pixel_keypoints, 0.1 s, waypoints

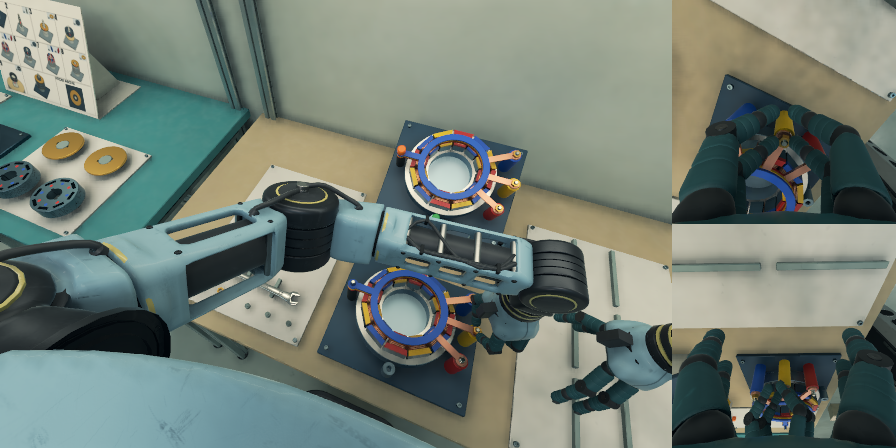R 380 219 506, -23 45 86, -38 77 -51, 112, tips 19 -66 132, 19 66 131, -19 66 131, -19 -66 131. L 270 182 551, 9 55 83, 6 83 -55, 7, tips 19 11 131, 19 -12 131, -19 -13 131, -19 13 131. Base. Camera 1530, 0 -55 -83

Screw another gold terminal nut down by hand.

R813689500732644500732765501t500500500i500500500m500500500r500499500 L678621499653671494651644499t500500500i500500500m500504499r500496499 B500500500
